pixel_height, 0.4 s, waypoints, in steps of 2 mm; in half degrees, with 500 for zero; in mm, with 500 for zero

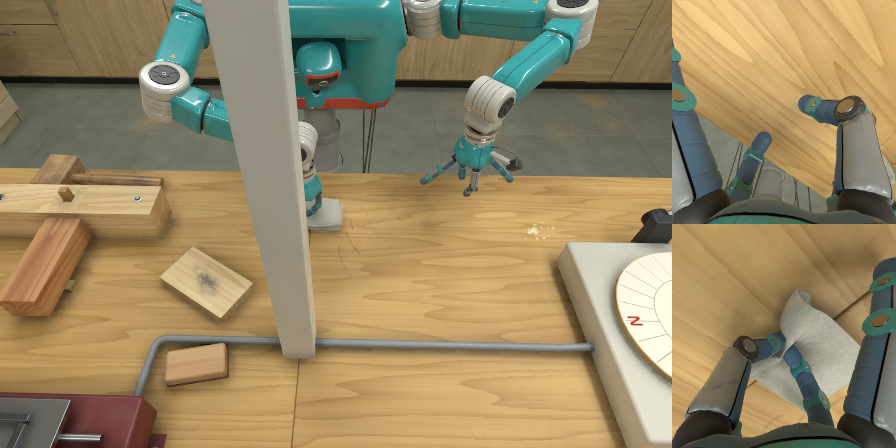R -79 779 710, -1 100 0, 100 1 -5, 0, tips 0 -7 124, 87 0 116, 0 6 122, -85 0 118. L 283 663 690, 0 100 0, 0 0 -100, 39, tips 0 26 123, 96 0 108, 0 -26 123, -92 0 112. Camera 1642, 0 76 65, 100 0 0

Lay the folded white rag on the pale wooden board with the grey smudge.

R306211433500500500512t500495499i509500493m500507502r489500492 L464182490500500500499t500500500i500500500m500499500r496500497
